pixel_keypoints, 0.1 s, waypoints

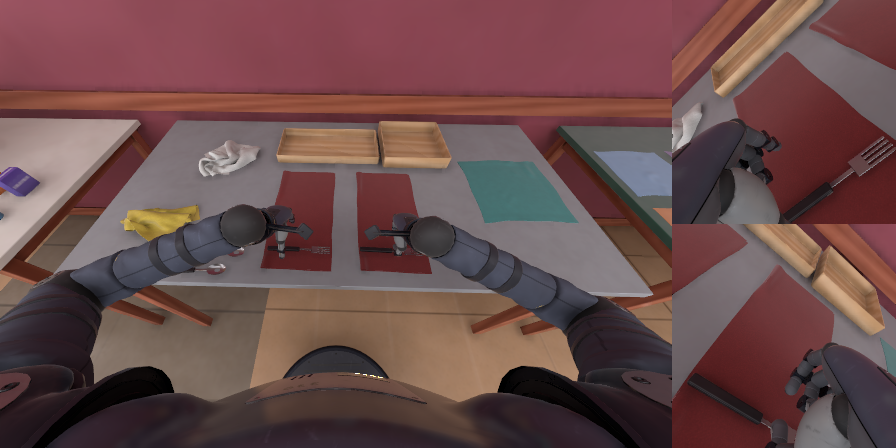R 163 50 619, 0 58 81, 7 -81 58, 15, tips 17 26 107, 17 68 108, 6 44 74, -10 40 66, -22 39 60. L -132 33 606, 0 58 81, -13 81 -58, 67, tips 15 8 124, 16 -103 125, 6 -45 82, -11 -40 78, -21 -38 77. Base. Head 0 54. Camera 585, 0 -58 -81

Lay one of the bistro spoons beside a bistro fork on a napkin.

R569486500558536496557515504t500499500i501500500m500500499r500500500l501500499 L441475500446540496455496504t500504499i499497499m500501494r501500490l500499486 B500500501
